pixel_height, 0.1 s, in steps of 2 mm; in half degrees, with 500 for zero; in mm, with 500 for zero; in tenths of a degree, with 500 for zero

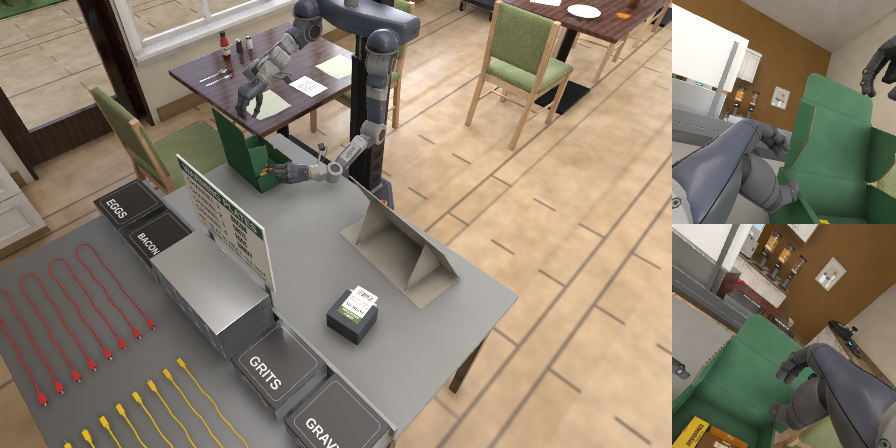R -330 978 1425, -23 95 -20, -71 -31 -63, 32, tips 15 23 125, 24 69 125, 7 70 125, -10 40 66, -21 39 60. L -244 1147 1311, -92 25 29, 39 60 70, 42, tips 14 -20 123, 24 -77 126, 7 -77 126, -10 -40 66, -21 -39 60. Base. Camera 2035, 0 75 67, 100 0 0

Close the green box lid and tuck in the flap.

R239106556495500506496t500502500i500498500m500498500r500500500l499500500 L272169442500500500508t496508502i500500500m500500500r500500500l500500500
